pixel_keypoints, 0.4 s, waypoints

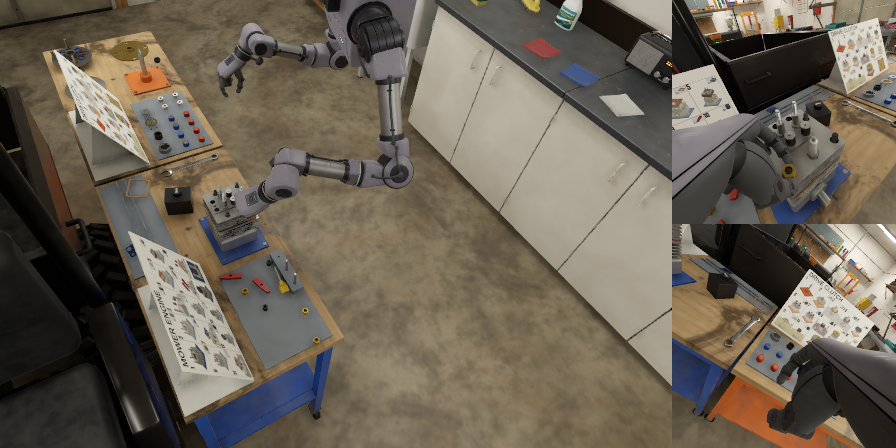R -394 -501 1749, -8 61 78, -89 31 -34, 19, tips 15 22 124, 23 71 125, 5 43 74, -11 40 66, -27 37 60. L -261 -58 1401, -10 23 97, 97 -21 15, 8, tips 15 -31 124, 22 -62 125, 5 -45 63, -12 -43 56, -28 -40 51. Base. Camera 1256, 9 -61 -78

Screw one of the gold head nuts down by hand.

R392259500t500500499i499500500m500500499r500500499l500500500 L410453500419467500407471499t500503500i500496500m500501509r500502508l500502507 B500500500
